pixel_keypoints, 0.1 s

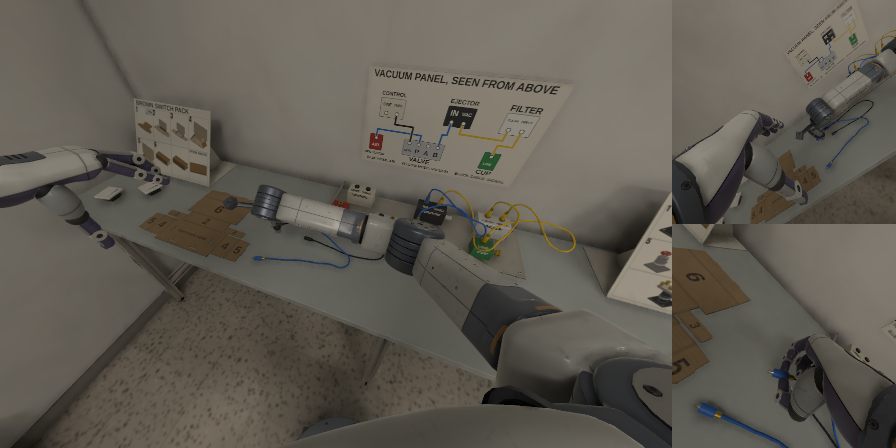R -175 10 738, -8 68 73, 4 -73 68, 0, tips 17 35 106, 21 56 108, 7 45 62, -10 43 55, -22 42 50. L -309 -25 357, 16 43 89, -42 84 -34, 96, tips 15 12 123, 21 -106 124, 4 -106 125, -13 -107 122, -28 -104 102. Base. Head -13 46. Camera 616, 0 -70 -72

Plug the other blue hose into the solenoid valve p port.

R451449490463495496464491487t505521487i502481487m500500500r500500500l501499500 L196392500 B500500500 E500500
